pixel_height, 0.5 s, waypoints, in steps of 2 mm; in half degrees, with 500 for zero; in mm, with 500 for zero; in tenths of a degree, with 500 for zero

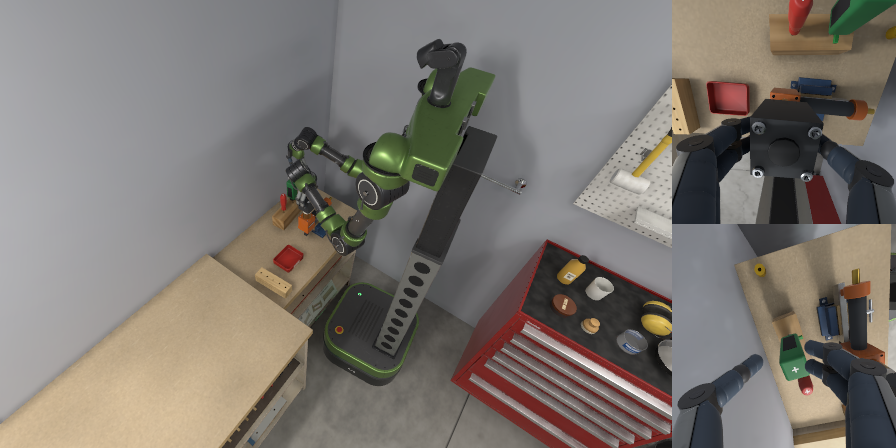R -100 1205 1378, 0 100 0, 71 0 -70, 45, tips 0 -32 145, 12 30 147, -12 30 146. L -36 1212 1174, 0 100 0, 58 0 82, 52, tips 0 35 145, 12 -34 147, -12 -34 147. Base. Camera 2218, 6 76 65, 100 -8 0

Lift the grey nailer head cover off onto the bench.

R295168506500500500501t500500500i500499499m500499500 L315211509500500500485t500482496i500515497m500515497 B500500500
